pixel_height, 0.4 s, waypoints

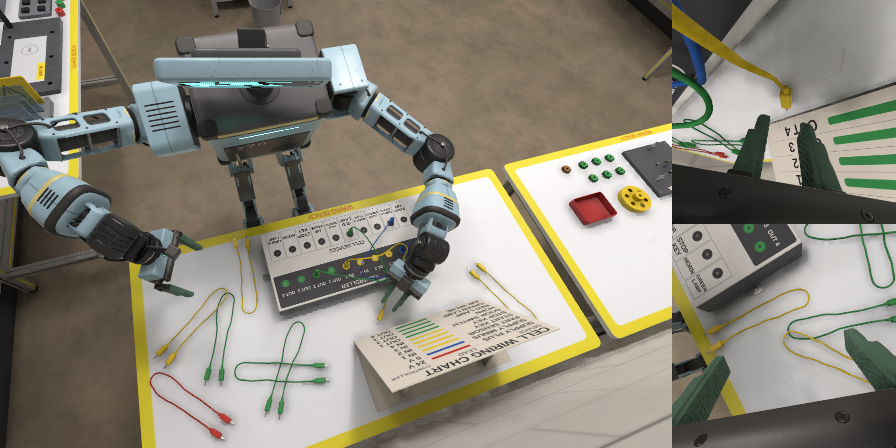R -297 843 303, 47 88 0, 0 0 -100, 110. L 223 994 270, -40 77 -50, 78 0 -63, 28. Base. Camera 1056, 6 88 46, 100 -7 0

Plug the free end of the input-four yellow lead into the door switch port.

R191269213 L382312017499500500500 B500500500
